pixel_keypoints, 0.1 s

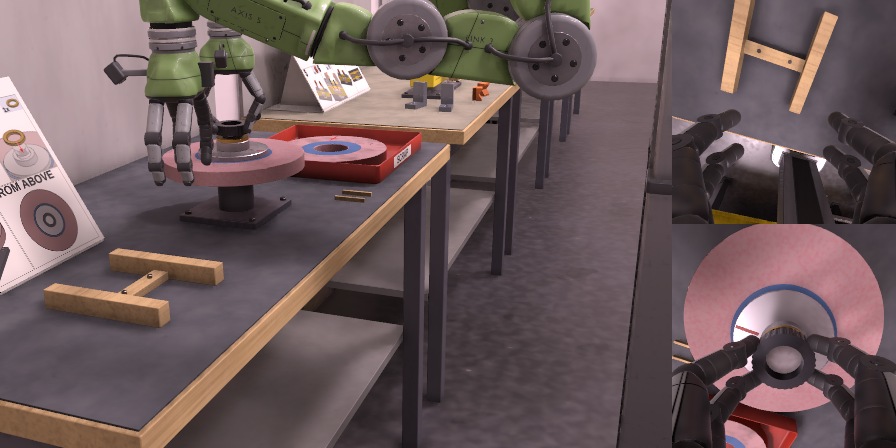R -183 -175 1364, 2 94 33, -100 3 -3, 41, tips 19 -29 146, 18 28 146, -18 28 146, -18 -28 146. L -202 -79 1035, 2 94 33, 8 -33 94, 80, tips 18 48 147, 18 -48 147, -18 -48 147, -18 48 147. Base. Camera 439, -2 -95 -33

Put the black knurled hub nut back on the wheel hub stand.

R392246499408351495383349503t499527490i502459480m502460481r502539482 L340275500357397498338424502t500500500i500501500m500500500r500499500 B500500500
